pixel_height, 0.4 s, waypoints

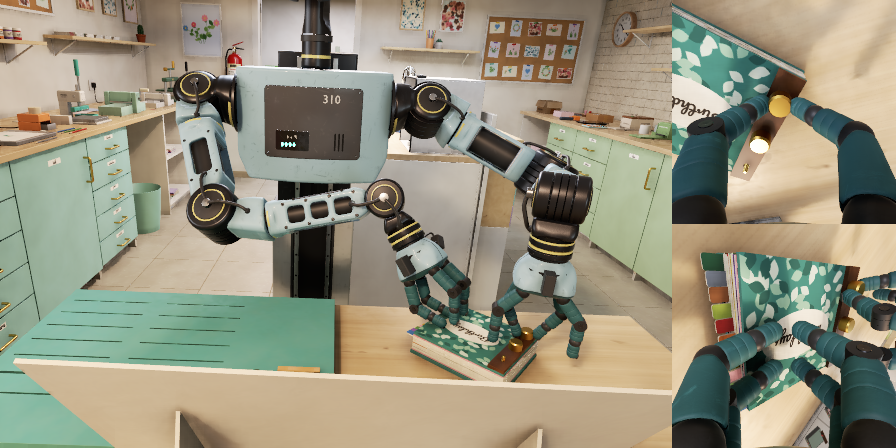R 206 387 667, 51 77 -39, 61 -64 -47, 7, tips 19 -9 129, 19 14 131, -19 14 131, -19 -9 129. L 316 383 608, -1 100 0, 96 0 -29, 14, tips 18 12 131, 19 -18 134, -19 -56 131, -19 56 131. Base. Camera 441, 1 33 94, 100 -4 0

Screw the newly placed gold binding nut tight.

R449316050500500500506t500494502i500499500m500500500r500495502 L527334057500527499486t500489495i500510497m500500500r500500500 B500500500
